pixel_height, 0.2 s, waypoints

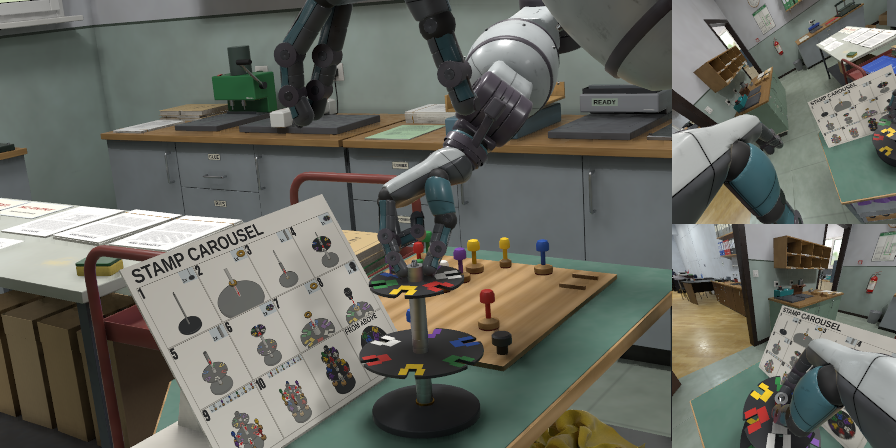R 72 372 1199, -7 87 -49, -99 -1 12, 5, tips 24 41 153, 24 77 155, 9 56 79. L 33 101 817, 0 100 0, 93 0 -37, 119, tips 21 14 152, 30 -130 154, 6 -130 154. Base. Camera 590, -2 25 97, 100 10 0

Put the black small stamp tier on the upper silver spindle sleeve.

R414267211500500500496t501511497i502489497m500500500 L383097489500500500500 B500500500
